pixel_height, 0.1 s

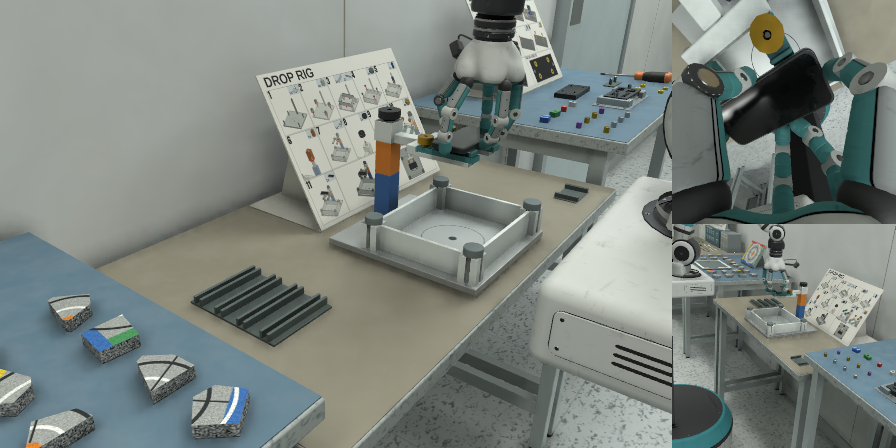R 226 269 903, -2 100 1, 82 3 -57, 43, tips 0 -55 147, 63 -17 147, 7 14 147, -12 13 148, -73 -23 147. Base. Camera 471, 0 42 91, 100 0 0

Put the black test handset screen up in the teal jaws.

R478137200500499500485t500514498i493502500m501489495r499495498l503501500 B500500500
